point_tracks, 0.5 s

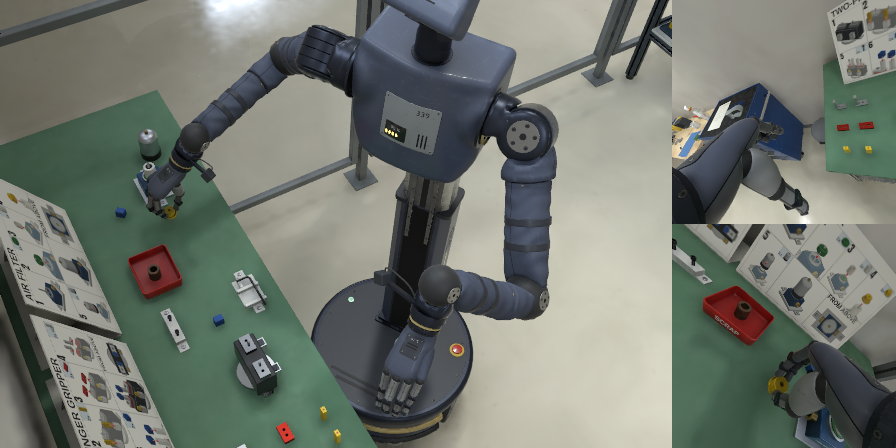R -424 -37 2020, -3 60 80, -84 42 -34, 18, tips 15 30 124, 23 62 126, 6 64 125, -10 41 63, -21 40 57. L 112 290 1477, -2 60 80, 48 -70 53, 96, tips 15 12 123, 21 -106 124, 4 -106 125, -13 -107 122, -28 -104 102. Base. Camera 1658, 2 -60 -80
0: (161.7, 178.4, 1.923)
1: (175.3, 205.5, 2.026)
2: (161.8, 211.7, 2.013)
3: (0.015, 0.030, 0.124)
4: (0.023, 0.062, 0.126)
5: (0.006, 0.064, 0.125)
6: (-0.010, 0.041, 0.063)
7: (-0.021, 0.040, 0.057)
10: (400.9, 348.2, 1.381)
11: (408.6, 354.1, 1.508)
12: (381.3, 404.1, 1.446)
13: (0.015, 0.012, 0.123)
14: (0.021, -0.106, 0.124)
15: (0.004, -0.106, 0.125)
16: (-0.013, -0.107, 0.122)
17: (-0.028, -0.104, 0.102)
base: (0.000, 0.000, 0.000)

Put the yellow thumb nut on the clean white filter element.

0: (156.2, 158.1, 1.877)
1: (165.8, 186.7, 1.979)
2: (161.7, 193.5, 1.966)
3: (0.019, 0.059, 0.112)
4: (0.021, 0.044, 0.119)
5: (0.005, 0.048, 0.118)
6: (-0.010, 0.042, 0.057)
7: (-0.021, 0.040, 0.053)
10: (400.8, 347.8, 1.381)
11: (408.5, 353.8, 1.508)
12: (381.2, 403.7, 1.446)
